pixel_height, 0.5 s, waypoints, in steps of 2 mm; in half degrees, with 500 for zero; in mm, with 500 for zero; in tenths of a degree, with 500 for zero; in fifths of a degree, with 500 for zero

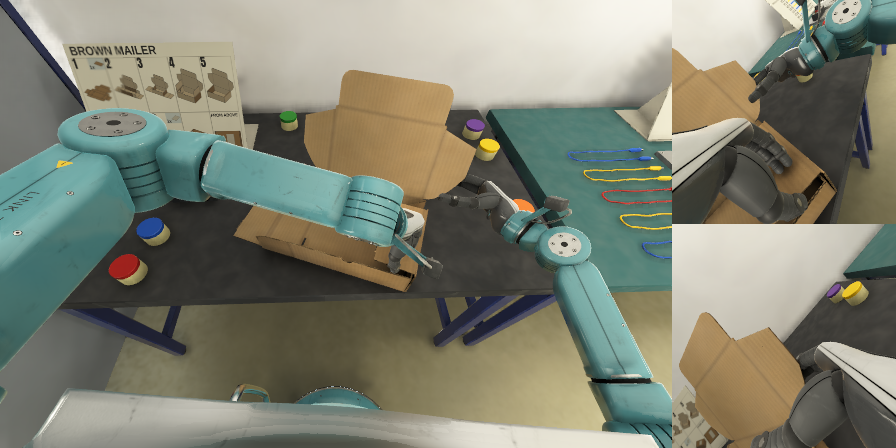R 229 412 393, -95 1 32, 32 26 91, 73, tips 15 3 124, 21 91 126, 4 91 125. L 122 445 245, 7 99 -15, -55 -8 -83, 37, tips 15 -21 124, 21 -72 125, 4 -74 126. Base. Head 4 54. Camera 1368, 0 81 59, 100 0 0

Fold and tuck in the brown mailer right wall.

R447208483524499493499t500500500i500498500m500500500 L400256461500500500502t500500500i500499500m500497501 B500500500
